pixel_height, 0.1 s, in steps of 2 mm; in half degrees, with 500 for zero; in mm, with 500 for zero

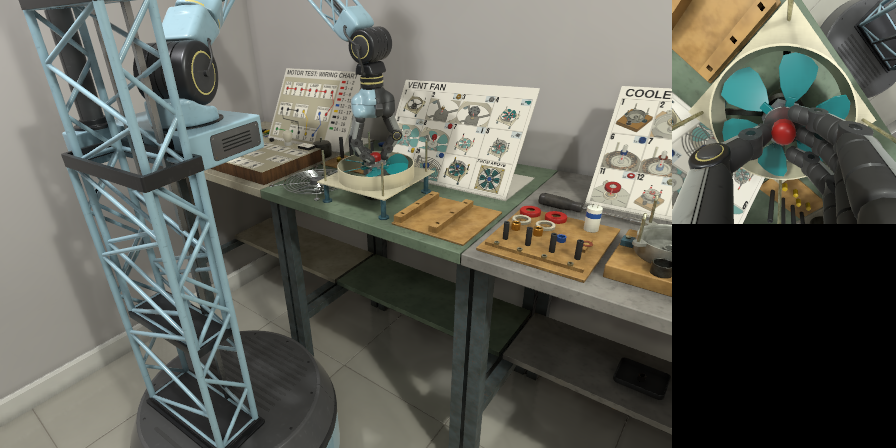R 75 393 1202, 0 100 0, -100 0 -5, 29, tips 0 -27 176, 30 13 176, 0 26 179, -30 14 175. Camera 1322, -4 45 89, 100 8 0

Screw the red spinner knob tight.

R373152464500488500501t500500499i500502500m500502500r500502500
